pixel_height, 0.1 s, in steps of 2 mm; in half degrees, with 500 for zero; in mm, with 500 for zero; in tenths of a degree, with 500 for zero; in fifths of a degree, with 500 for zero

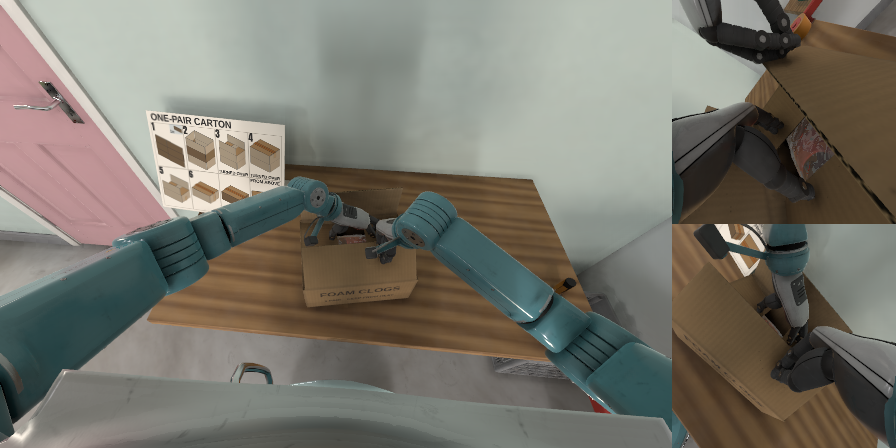R 113 550 303, 4 97 -23, -16 23 96, 0, tips 15 49 122, 22 46 124, 7 50 125. L 44 620 415, -1 98 18, -100 1 -10, 96, tips 17 7 123, 21 -106 124, 4 -106 125. Base. Head 4 54. Camera 1524, 0 81 59, 100 0 0

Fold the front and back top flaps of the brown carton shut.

R385257484505499501500t504526485i497482489m497489494 L351234451500500500500t500500500i500499500m500498500 E499500
